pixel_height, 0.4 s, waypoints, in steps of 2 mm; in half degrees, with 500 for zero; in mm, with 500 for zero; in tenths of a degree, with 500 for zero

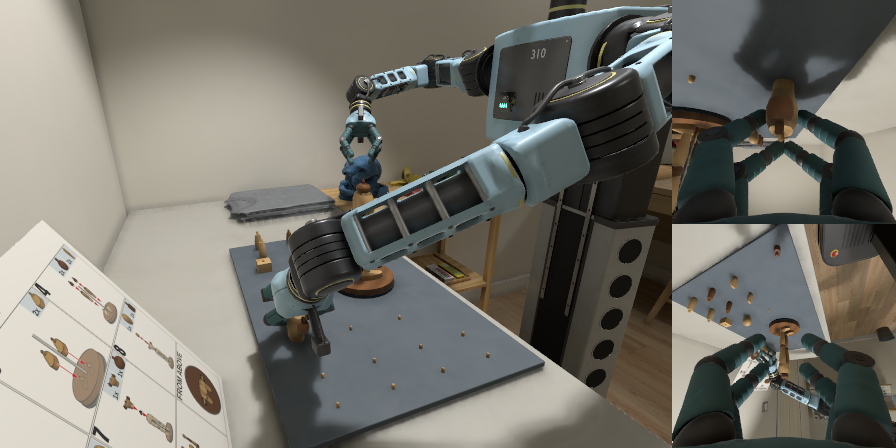R 63 160 979, -3 74 -67, 100 0 -5, 36, tips 19 -26 131, 19 26 131, -19 25 131, -19 -25 131. L -76 321 511, -27 69 67, -93 0 -38, 25, tips 19 19 131, 19 -23 131, -19 -6 126, -19 6 126. Base. Camera 1165, -1 34 94, 100 2 0

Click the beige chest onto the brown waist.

R360156502500500500501t500500500i500499500m500499500r500500500 L297275446499499500485t500488496i500521492m500504499r500496498 B500500500
